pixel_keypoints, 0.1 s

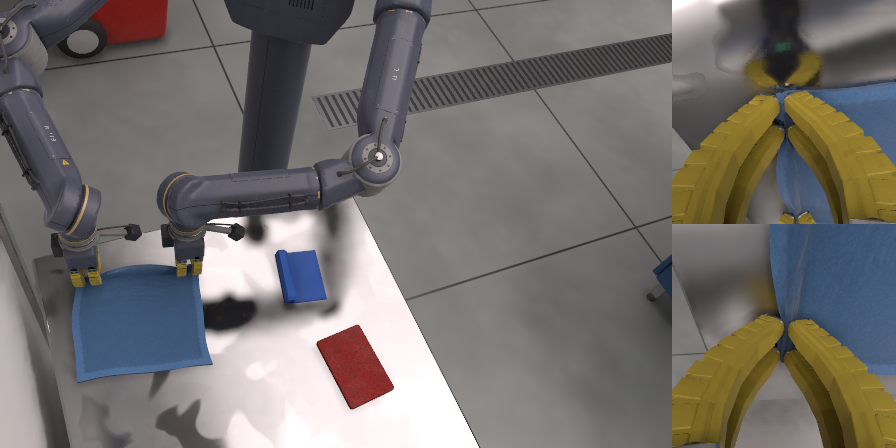R -486 104 1294, -19 55 81, 23 83 -51, 1. L -304 88 1346, -18 55 81, 22 83 -51, 1. Camera 2069, 18 -55 -82

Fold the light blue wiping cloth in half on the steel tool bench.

R246525496254565497254582495 L352512495352563497351554495
